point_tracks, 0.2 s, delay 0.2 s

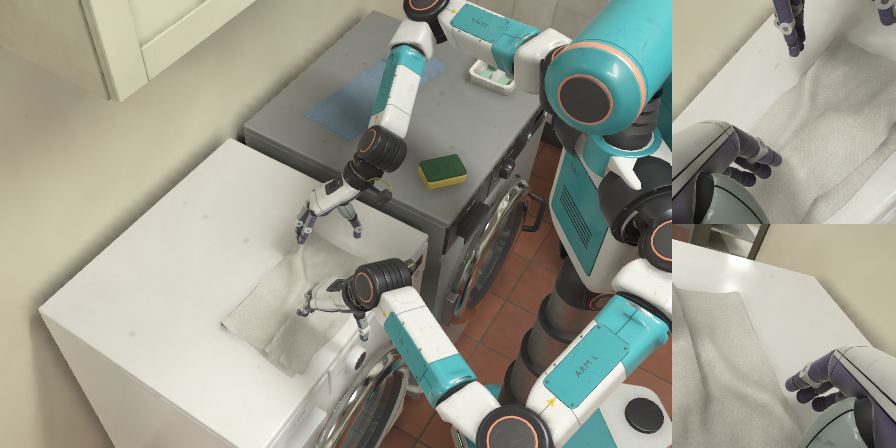R -15 24 1477, 1 75 66, -99 9 -9, 93, tips 15 -10 122, 22 104 119, 4 105 123, -13 106 120, -29 102 98. L 5 175 1348, 2 71 71, 78 43 -45, 93, tips 15 10 122, 22 -105 119, 4 -105 122, -13 -106 119, -28 -103 98. Camera 1207, 0 -65 -76
0: (327.0, 188.2, 1.398)
1: (355.4, 232.2, 1.482)
2: (299.8, 237.3, 1.472)
3: (0.015, -0.010, 0.122)
4: (0.022, 0.104, 0.119)
5: (0.004, 0.105, 0.123)
6: (-0.013, 0.106, 0.120)
7: (-0.029, 0.102, 0.098)
10: (336.5, 275.0, 1.263)
11: (362.0, 333.1, 1.323)
12: (314.2, 302.9, 1.374)
13: (0.015, 0.010, 0.122)
14: (0.022, -0.105, 0.119)
15: (0.004, -0.105, 0.122)
16: (-0.013, -0.106, 0.119)
17: (-0.028, -0.103, 0.098)

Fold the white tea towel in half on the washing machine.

0: (343.4, 194.2, 1.386)
1: (370.4, 240.9, 1.466)
2: (314.8, 234.2, 1.478)
3: (0.014, -0.010, 0.123)
4: (0.021, 0.104, 0.118)
10: (310.9, 290.7, 1.243)
11: (337.8, 347.6, 1.306)
12: (290.8, 315.0, 1.356)
13: (0.015, 0.011, 0.122)
15: (0.004, -0.106, 0.122)
17: (-0.028, -0.102, 0.098)
